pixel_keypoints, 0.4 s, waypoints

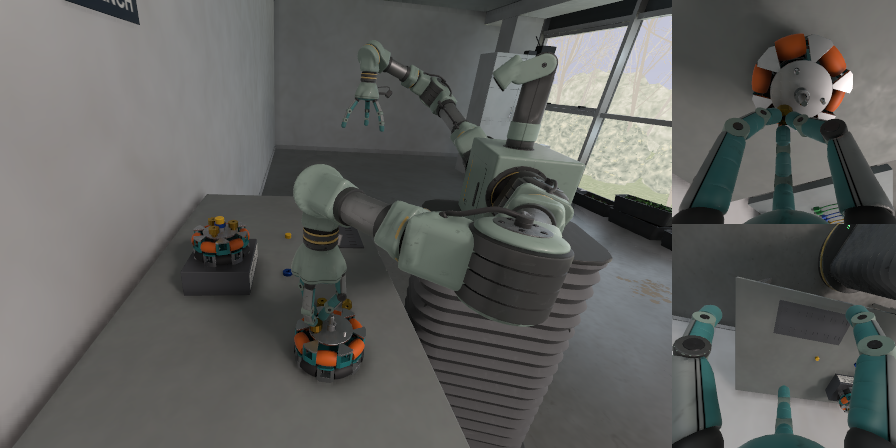R 107 -379 1229, -7 91 41, -20 39 -90, 142, tips 0 -82 147, 71 41 147, -71 41 147. L -36 168 601, -7 91 41, 98 -1 20, 9, tips 0 11 147, 13 -4 148, -11 -7 148. Base. Camera 513, 7 -91 -41

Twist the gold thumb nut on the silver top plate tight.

R530301500529348500524355500 L483548498482626511478638486t500500500i497499499m501502498 B500500500
